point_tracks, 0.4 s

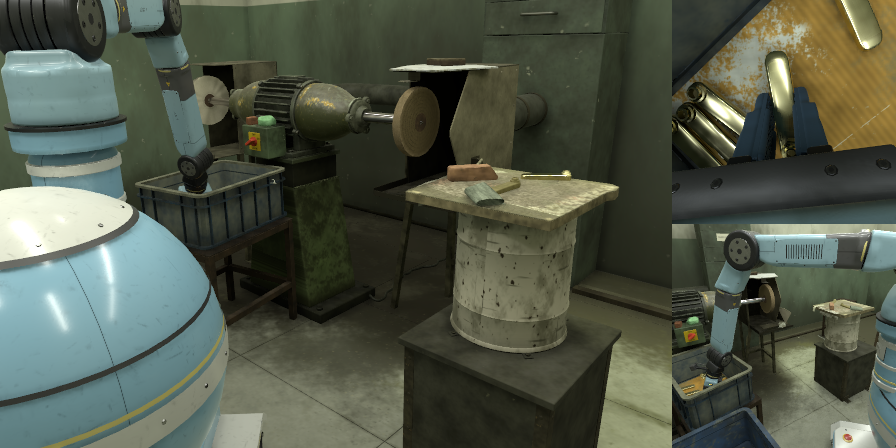R -453 -19 1788, -17 74 65, 89 -17 42, 21. Camera 964, -2 -95 -32
0: (194.6, 188.0, 1.710)
1: (188.1, 218.2, 1.779)
2: (200.8, 216.1, 1.796)

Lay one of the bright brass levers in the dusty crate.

0: (195.1, 191.5, 1.714)
1: (186.9, 221.7, 1.782)
2: (202.9, 219.1, 1.803)
